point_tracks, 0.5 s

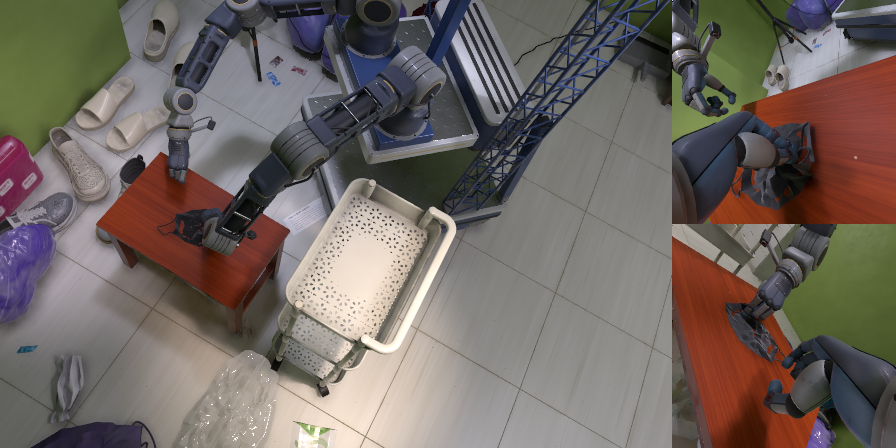R -431 -130 1571, -16 63 76, 4 78 -63, 12, tips 14 22 91, 14 57 91, 5 36 62, -8 33 55. L -337 12 1577, -16 40 90, 34 88 -33, 0, tips 10 -36 105, 15 -41 105, 5 -37 55, -8 -34 50. Camera 1842, 16 -40 -90
0: (180.1, 145.8, 1.479)
1: (183.3, 172.8, 1.581)
2: (181.8, 181.0, 1.561)
3: (0.014, 0.022, 0.091)
4: (0.014, 0.057, 0.091)
5: (0.005, 0.036, 0.062)
6: (-0.008, 0.033, 0.055)
10: (214.7, 209.5, 1.468)
11: (217.2, 230.5, 1.573)
12: (215.3, 224.3, 1.580)
13: (0.010, -0.036, 0.105)
14: (0.015, -0.041, 0.105)
15: (0.005, -0.037, 0.055)
16: (-0.008, -0.034, 0.050)

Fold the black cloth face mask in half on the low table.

0: (180.1, 145.7, 1.479)
1: (183.3, 172.8, 1.581)
2: (181.8, 181.0, 1.561)
3: (0.015, 0.021, 0.090)
4: (0.015, 0.057, 0.091)
5: (0.005, 0.037, 0.062)
6: (-0.008, 0.033, 0.056)
10: (216.9, 207.6, 1.460)
11: (219.5, 228.7, 1.565)
12: (217.1, 222.6, 1.572)
13: (0.013, -0.051, 0.100)
14: (0.017, -0.028, 0.099)
15: (0.005, -0.038, 0.052)
16: (-0.008, -0.035, 0.047)
